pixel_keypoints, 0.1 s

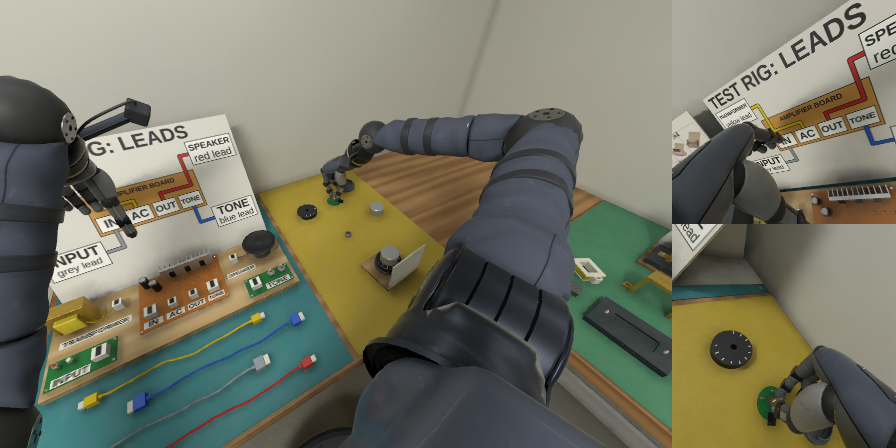R -6 -89 757, 0 73 68, -83 -38 41, 0, tips 15 37 124, 17 55 126, 6 44 67, -10 41 59, -21 41 54. L -380 -14 438, 0 73 68, 78 42 -45, 96, tips 15 12 123, 21 -106 124, 4 -106 125, -13 -107 122, -28 -104 102. Camera 478, 0 -73 -68

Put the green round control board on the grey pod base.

R497396493501454491493448497t501507498i501493498m500500499r500500500l500500500 L230391500
